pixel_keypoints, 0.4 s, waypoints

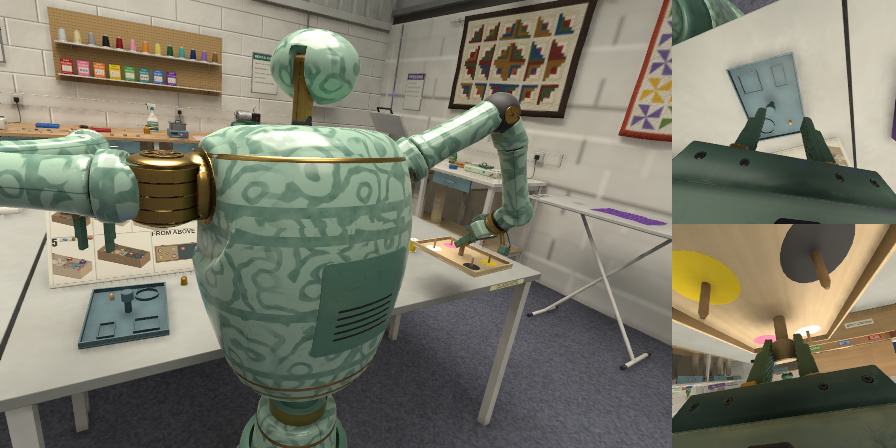R 402 60 1173, -45 45 77, -84 8 -54, 27. L -537 48 828, -11 94 31, -99 -11 -2, 49. Base. Camera 1368, 10 -95 -31

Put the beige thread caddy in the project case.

R653502500627527494623527506 L256453499246528500277533500 B529535458
